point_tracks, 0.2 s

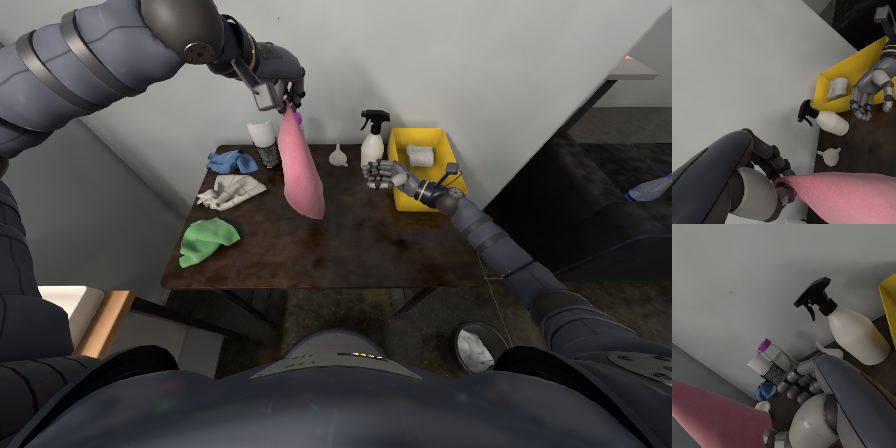R 94 -133 626, -99 11 -1, -9 -84 54, 44, tips 15 17 124, 21 76 126, 4 77 125, -12 77 122, -27 78 110. L -99 -233 451, -13 20 97, -72 65 -23, 0, tips 16 -41 123, 21 -57 125, 4 -55 124, -13 -52 122, -28 -54 109. Base. Head 0 57. Camera 1301, 0 -54 -84
0: (411.2, 170.7, 0.627)
1: (370.7, 183.9, 0.609)
2: (366.7, 167.2, 0.644)
3: (0.015, 0.017, 0.124)
4: (0.021, 0.076, 0.126)
5: (0.004, 0.077, 0.125)
6: (-0.012, 0.077, 0.122)
7: (-0.027, 0.078, 0.110)
10: (279.1, 50.6, 0.334)
11: (282.1, 109.6, 0.448)
12: (289.8, 104.3, 0.453)
13: (0.016, -0.041, 0.123)
14: (0.021, -0.057, 0.125)
15: (0.004, -0.055, 0.124)
16: (-0.013, -0.052, 0.122)
17: (-0.028, -0.054, 0.109)
base: (0.000, 0.000, 0.000)
head: (0.002, 1.001)

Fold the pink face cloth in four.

0: (411.2, 170.7, 0.627)
1: (370.7, 183.8, 0.609)
2: (366.7, 167.2, 0.643)
4: (0.021, 0.077, 0.126)
10: (273.1, 49.3, 0.329)
11: (280.8, 108.4, 0.445)
12: (289.3, 103.7, 0.448)
13: (0.016, -0.051, 0.120)
14: (0.021, -0.049, 0.122)
15: (0.004, -0.054, 0.123)
17: (-0.028, -0.053, 0.109)
